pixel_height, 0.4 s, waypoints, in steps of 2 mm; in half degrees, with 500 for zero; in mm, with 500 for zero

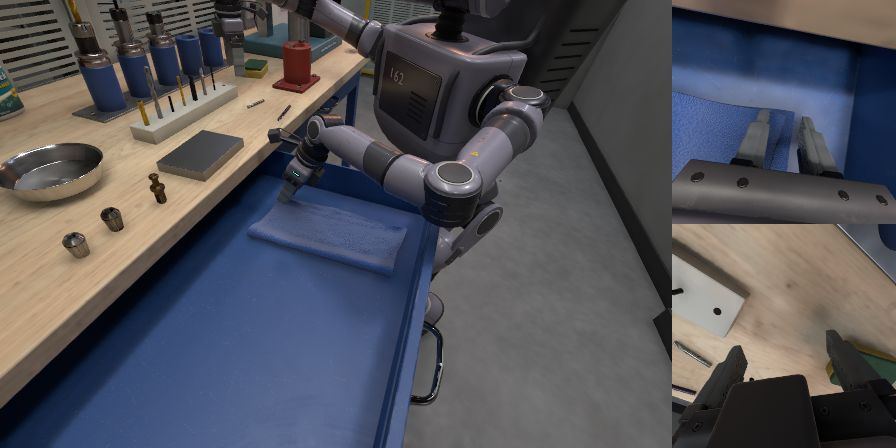R -271 299 1012, 0 100 0, -43 0 90, 94. L -89 483 659, -42 90 15, 35 1 94, 34. Camera 1260, 4 66 75, 100 -6 0

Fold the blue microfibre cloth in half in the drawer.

R235065480 L287195383
